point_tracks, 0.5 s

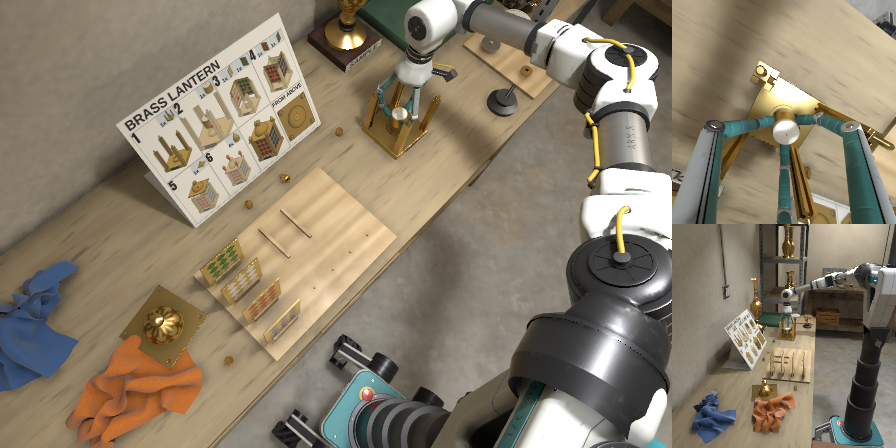R 160 -275 1161, -8 43 90, -71 61 -35, 36, tips 0 -23 199, 22 14 199, -21 13 199. Base. Camera 1808, 9 -37 -93
0: (409.0, 81.1, 1.052)
1: (405.7, 108.7, 1.170)
2: (391.0, 120.5, 1.151)
3: (0.000, -0.023, 0.199)
4: (0.022, 0.014, 0.199)
5: (-0.021, 0.013, 0.199)
base: (0.000, 0.000, 0.000)

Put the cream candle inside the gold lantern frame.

0: (407.2, 85.1, 1.064)
1: (402.8, 113.1, 1.180)
2: (392.0, 122.0, 1.166)
3: (0.000, -0.008, 0.195)
4: (0.001, 0.000, 0.191)
5: (-0.001, 0.001, 0.192)
